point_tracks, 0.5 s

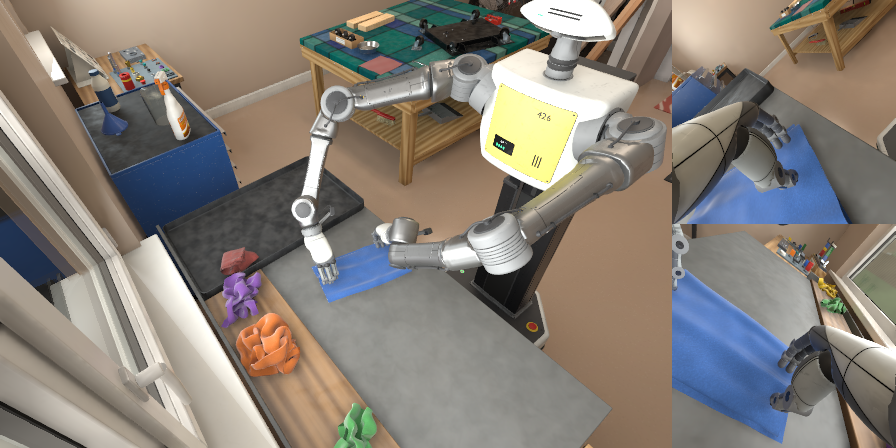R -25 158 1290, 8 70 71, 38 64 -67, 41, tips 14 22 134, 24 79 135, 6 79 135, -11 81 132. L 182 86 1336, 6 68 73, 38 66 -65, 42, tips 14 -21 134, 25 -80 136, 7 -80 136, -12 -81 131. Base. Camera 1061, -7 -69 -72
0: (324.0, 246.9, 1.205)
1: (324.2, 264.1, 1.310)
2: (330.9, 277.4, 1.270)
3: (0.014, 0.022, 0.134)
4: (0.024, 0.079, 0.135)
5: (0.006, 0.079, 0.135)
6: (-0.011, 0.081, 0.132)
10: (389.5, 224.3, 1.249)
11: (392.4, 254.6, 1.316)
12: (383.9, 241.9, 1.356)
13: (0.014, -0.021, 0.134)
14: (0.025, -0.080, 0.136)
15: (0.007, -0.080, 0.136)
16: (-0.012, -0.081, 0.131)
base: (0.000, 0.000, 0.000)

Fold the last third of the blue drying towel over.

0: (323.3, 243.8, 1.208)
1: (324.1, 262.4, 1.310)
2: (329.5, 273.1, 1.277)
3: (0.015, 0.029, 0.134)
4: (0.024, 0.075, 0.135)
5: (0.006, 0.075, 0.135)
6: (-0.011, 0.073, 0.132)
10: (388.6, 221.4, 1.255)
11: (390.4, 250.2, 1.327)
12: (383.9, 240.3, 1.358)
13: (0.015, -0.029, 0.134)
14: (0.025, -0.073, 0.135)
15: (0.007, -0.073, 0.135)
16: (-0.012, -0.074, 0.131)
